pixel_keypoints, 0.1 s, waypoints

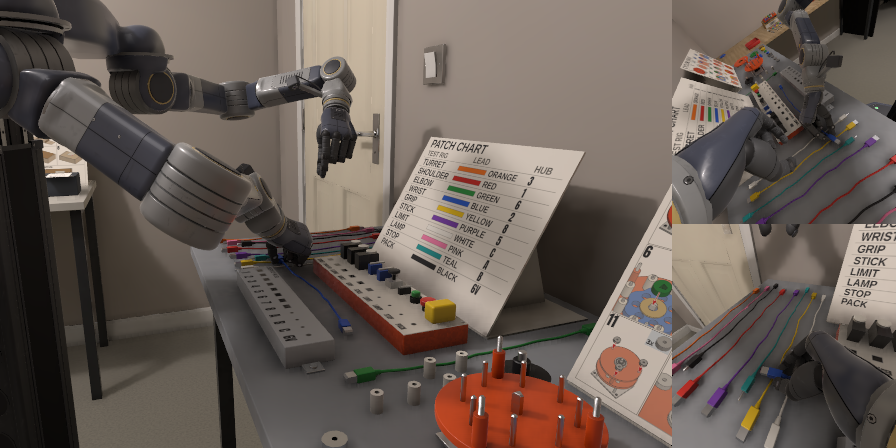R -112 70 1051, -30 65 70, 89 -8 45, 2, tips 15 33 125, 16 57 126, 7 44 70, -10 40 62, -21 39 56. L -30 -115 1086, -20 96 18, -19 -21 96, 13, tips 15 -27 124, 15 -67 126, 6 -43 74, -10 -40 66, -22 -39 59. Base. Camera 316, 0 -98 -22

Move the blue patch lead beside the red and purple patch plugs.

R459492499441549501448548498t502520493i503481492m500500496r500500497l500500498 L495334499484417497486420503t500500500i500500500m500500499r500500500l500500500 B500500500
